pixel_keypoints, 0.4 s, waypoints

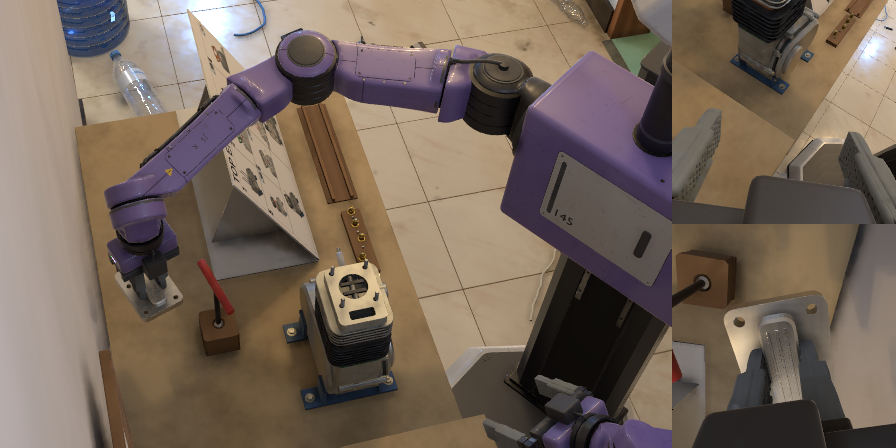R -295 95 1672, -5 59 80, -82 44 -37, 25. L 253 254 1458, -56 -15 82, 75 -51 42, 94. Base. Camera 1592, 5 -59 -80

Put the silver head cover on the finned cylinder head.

R331481451344539455331566452 L746813500 B500500500
